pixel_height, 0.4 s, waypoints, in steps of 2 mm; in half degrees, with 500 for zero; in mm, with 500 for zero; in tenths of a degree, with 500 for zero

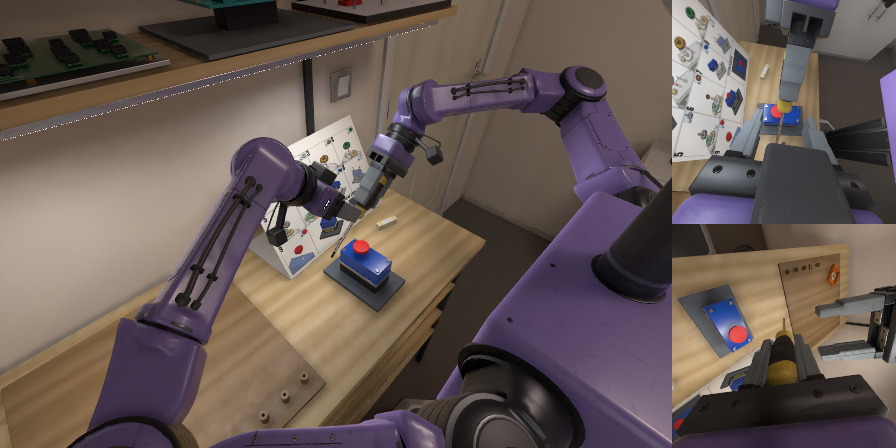R 65 397 503, -49 75 -44, -56 -66 -50, 30. L 13 378 459, 54 70 48, 66 0 -75, 58. Base. Camera 1523, 0 68 73, 100 -1 0

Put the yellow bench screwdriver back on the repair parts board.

R366198563500500500491 L357212552 B500500500
